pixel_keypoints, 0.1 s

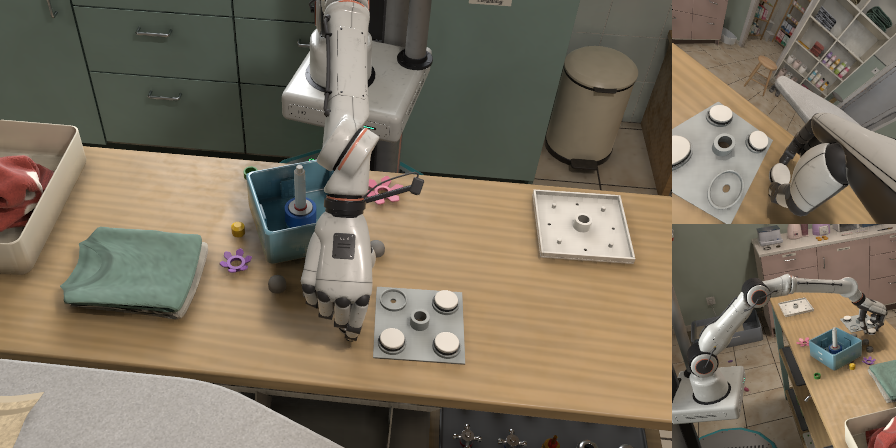R 27 160 1332, -1 69 72, -7 72 -69, 20, tips 21 36 177, 21 92 178, 9 64 89, -14 61 80, -31 59 72. Camera 1087, 1 -70 -72

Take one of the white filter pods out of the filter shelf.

R517571501516625502514657499t500499500i500502500m500500500r500500500l500500501
